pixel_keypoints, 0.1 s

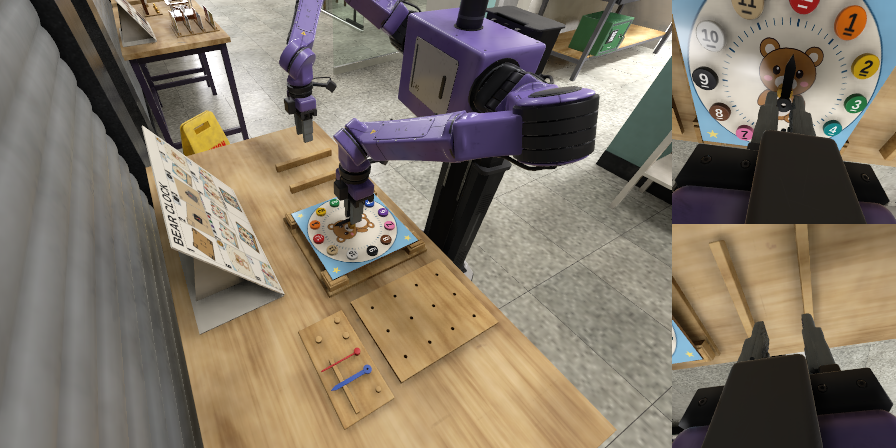R -94 -271 963, 1 69 73, -47 -64 61, 40. L 43 -22 802, 1 69 73, -47 -64 61, 17. Base. Camera 646, -2 -69 -73

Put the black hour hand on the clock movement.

R464306500 L518430502514482498519491506 B500500500
